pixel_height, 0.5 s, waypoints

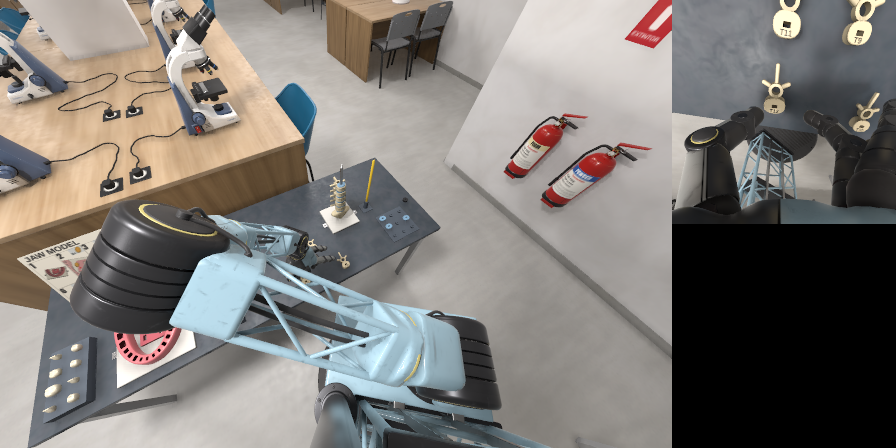R -130 906 348, 3 100 1, 79 -3 61, 54, tips 0 -40 176, 30 125 157, 0 38 178, -30 125 157. Camera 998, 0 84 54, 100 0 0

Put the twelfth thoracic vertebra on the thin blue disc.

R304276070500508500501i500500500m500500500r500500500
